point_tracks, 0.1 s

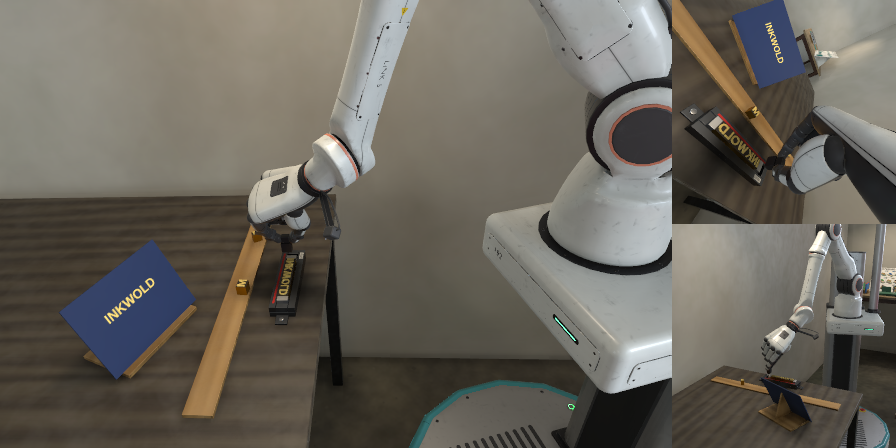R -104 26 999, 7 46 88, -100 -2 9, 2, tips 21 51 176, 23 84 178, 9 64 89, -14 60 80, -31 59 72. Camera 663, -5 -83 -56
0: (273.9, 206.6, 0.893)
1: (289.5, 235.5, 0.998)
2: (279.1, 235.2, 1.000)
3: (0.021, 0.051, 0.176)
4: (0.023, 0.084, 0.178)
5: (0.009, 0.064, 0.089)
6: (-0.014, 0.060, 0.080)
7: (-0.031, 0.059, 0.072)

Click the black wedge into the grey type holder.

0: (279.4, 205.5, 0.912)
1: (293.1, 234.0, 1.018)
2: (283.7, 233.8, 1.019)
3: (0.023, 0.075, 0.168)
4: (0.026, 0.061, 0.169)
7: (-0.030, 0.059, 0.073)
